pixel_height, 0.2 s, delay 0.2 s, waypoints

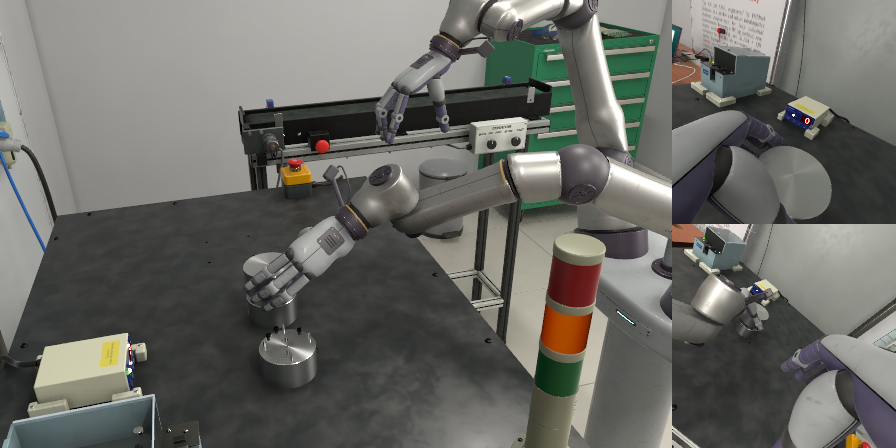R 147 374 1151, 0 100 0, -94 0 -34, 106, tips 16 -12 136, 28 115 137, 6 116 138, -18 116 134. L -127 542 902, -69 66 30, 39 0 92, 106, tips 17 13 136, 28 -114 138, 5 -116 138, -18 -115 134. Camera 633, -1 45 89, 100 3 0

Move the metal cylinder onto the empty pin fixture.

L277261114499501500500t500499500i500499500m500501500r500500500
